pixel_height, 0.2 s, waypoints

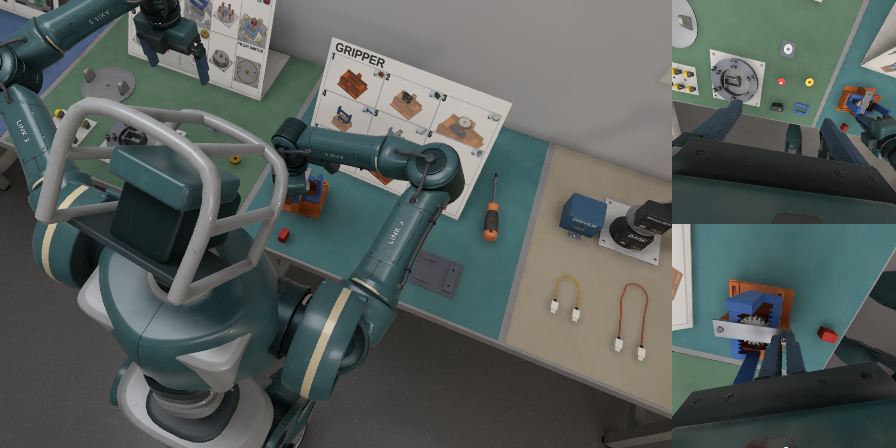R -54 971 611, 0 100 0, 12 0 -99, 8. L -293 759 780, 0 100 -1, 92 0 -39, 110. Base. Camera 1040, 4 87 48, 100 -4 0

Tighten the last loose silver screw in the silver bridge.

R294195069499536499515 L178068282
